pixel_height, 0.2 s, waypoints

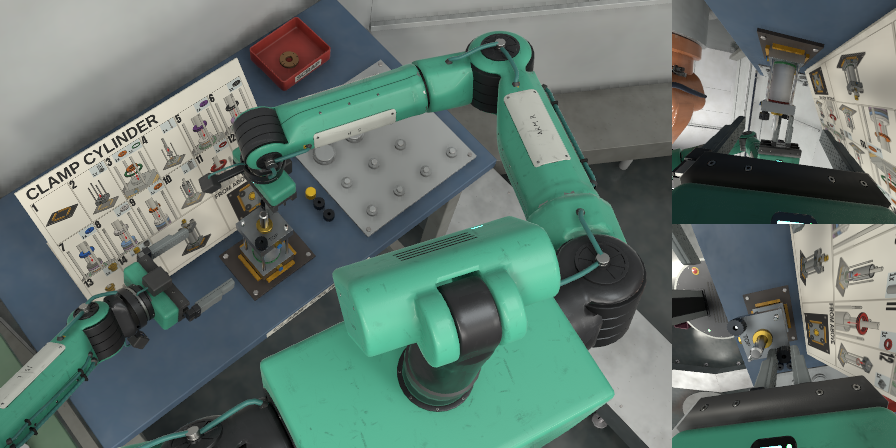R -68 1287 642, 0 100 0, -62 0 79, 20. L -167 1299 537, 72 21 66, -67 0 74, 110. Base. Camera 1436, 4 91 42, 100 -4 0

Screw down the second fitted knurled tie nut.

R265201149500519500515 L203260138 B500500500
